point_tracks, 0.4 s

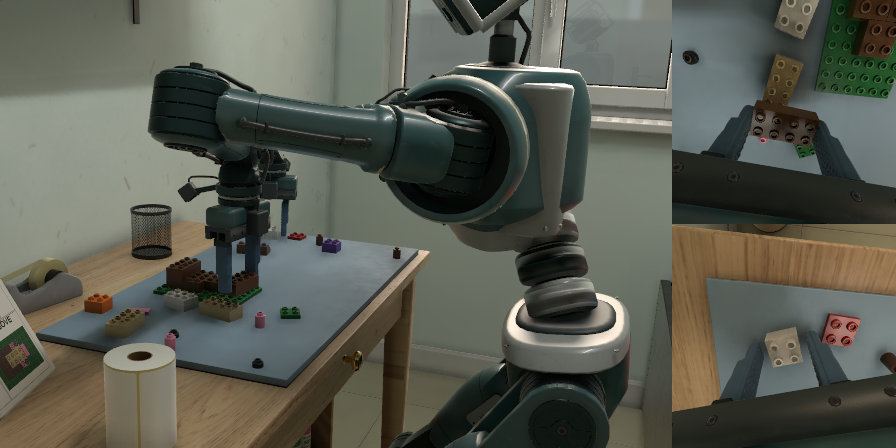R -145 12 1724, -4 97 23, 100 4 -1, 48. L -152 86 1223, -3 97 23, 46 -19 87, 63. Base. Camera 449, 4 -97 -23
0: (270.5, 174.9, 1.696)
1: (254.1, 227.8, 1.724)
2: (284.7, 229.1, 1.723)
10: (237.9, 202.8, 1.196)
11: (252.3, 271.4, 1.259)
12: (222.2, 284.6, 1.187)
base: (0.000, 0.000, 0.000)

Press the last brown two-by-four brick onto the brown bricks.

0: (270.5, 174.6, 1.696)
1: (254.1, 227.5, 1.724)
2: (284.7, 228.9, 1.723)
10: (216.7, 192.6, 1.258)
11: (228.2, 258.7, 1.318)
12: (204.5, 269.6, 1.253)
